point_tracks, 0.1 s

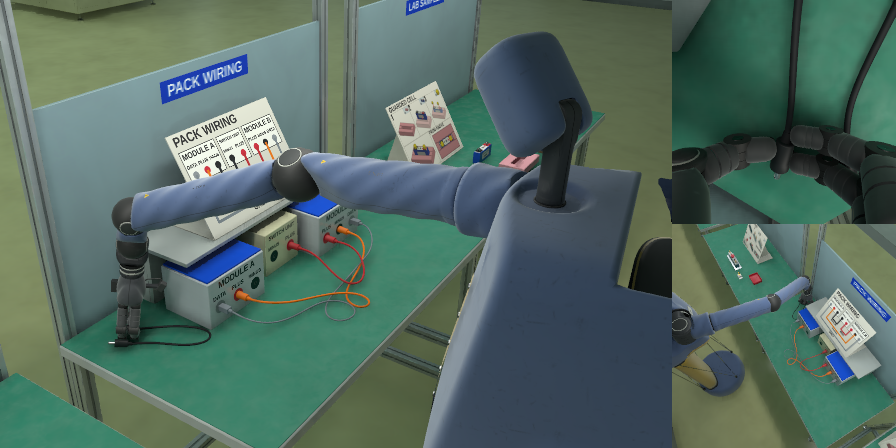R -536 278 1853, -15 88 45, 12 47 -87, 11, tips 0 -18 158, 15 15 158, -15 16 159. Base. Camera 1124, 1 -88 -47
0: (130.5, 291.2, 1.799)
1: (130.5, 326.1, 1.867)
2: (128.9, 333.3, 1.840)
3: (0.000, -0.018, 0.158)
4: (0.015, 0.015, 0.158)
5: (-0.015, 0.016, 0.159)
base: (0.000, 0.000, 0.000)

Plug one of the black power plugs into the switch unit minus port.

0: (130.2, 290.4, 1.798)
1: (129.8, 326.6, 1.861)
2: (128.8, 331.2, 1.843)
3: (0.000, -0.005, 0.150)
4: (0.015, 0.005, 0.154)
5: (-0.015, 0.003, 0.154)
